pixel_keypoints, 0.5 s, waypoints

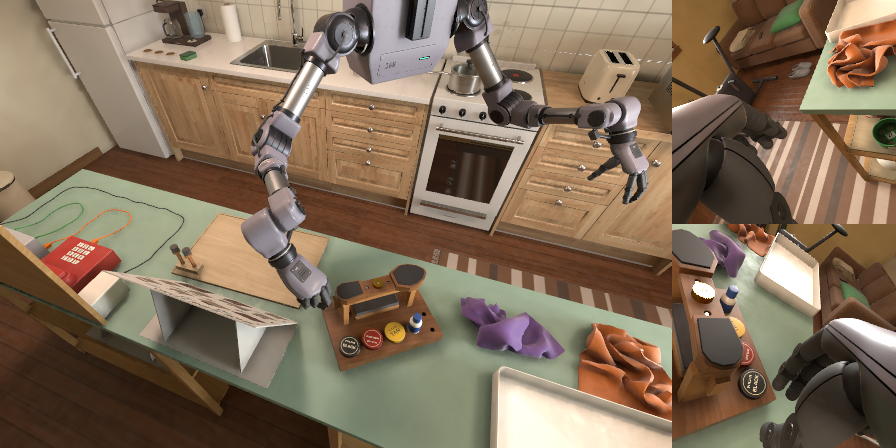R -54 177 787, 2 69 72, 84 37 -38, 30, tips 15 24 124, 23 70 126, 5 69 126, -11 40 66, -27 38 59. L 826 -109 972, 1 69 72, -43 -65 63, 96, tips 15 12 123, 26 -105 124, 5 -106 125, -16 -106 122, -40 -102 103. Base. Camera 892, -1 -69 -72

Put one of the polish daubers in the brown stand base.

R472563500t500500500i500501499m500500500r500500499l500500499 L795395501m500500500 B447451349
